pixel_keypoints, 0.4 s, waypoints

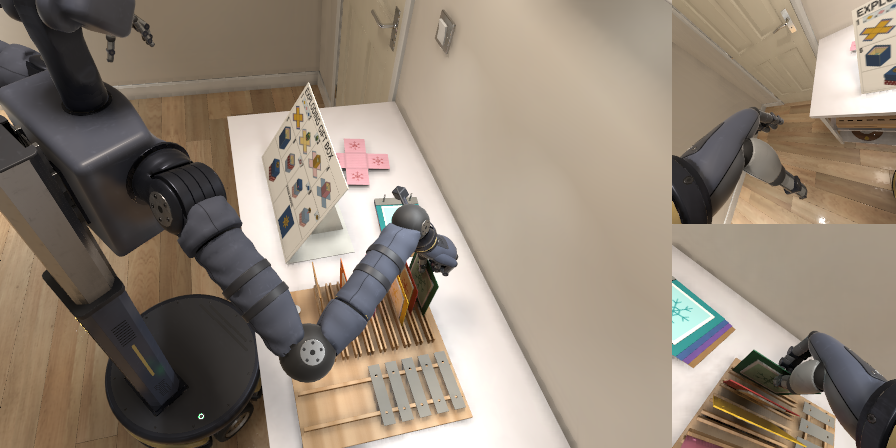R 213 99 1041, -14 63 76, 97 -8 25, 0, tips 14 36 126, 20 50 124, 5 50 122, -10 40 62, -21 39 56. L -541 -460 1176, -6 63 78, -66 56 -50, 96, tips 15 12 123, 21 -106 124, 4 -106 125, -13 -107 122, -28 -104 102. Base. Camera 1002, 6 -63 -78

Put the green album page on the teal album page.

R606514499586561499594560499t501509497i499494497m501494496r500500500l500500500 L281170500 B500500500
